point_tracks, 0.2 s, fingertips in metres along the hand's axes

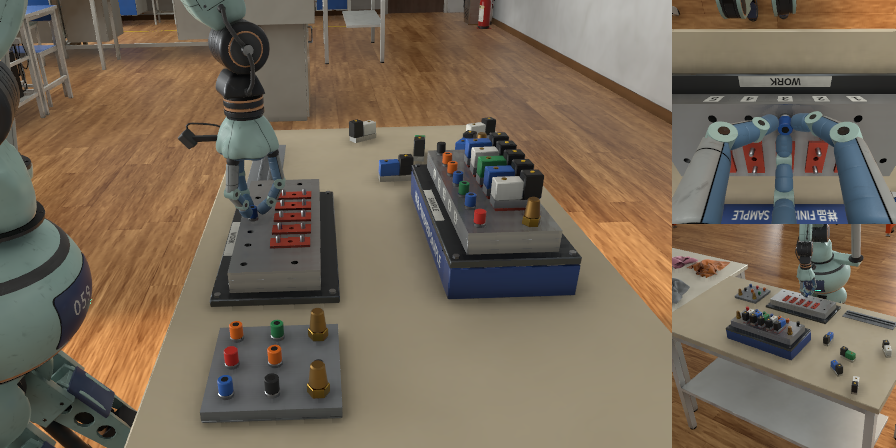R -134 -29 978, 2 90 44, 48 -40 79, 15, tips 0 -15 146, 15 9 146, -12 7 146. Base. Camera 1294, -2 -90 -44
0: (245.3, 132.8, 0.926)
1: (245.2, 208.9, 0.965)
2: (257.9, 200.7, 0.992)
3 thumb: (0.000, -0.015, 0.146)
4 index: (0.015, 0.009, 0.146)
5 middle: (-0.012, 0.007, 0.146)
base: (0.000, 0.000, 0.000)

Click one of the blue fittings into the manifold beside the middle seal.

0: (245.1, 124.1, 0.905)
1: (242.7, 203.5, 0.940)
2: (259.9, 192.8, 0.976)
3 thumb: (0.000, -0.020, 0.146)
4 index: (0.019, 0.011, 0.145)
5 middle: (-0.018, 0.010, 0.145)
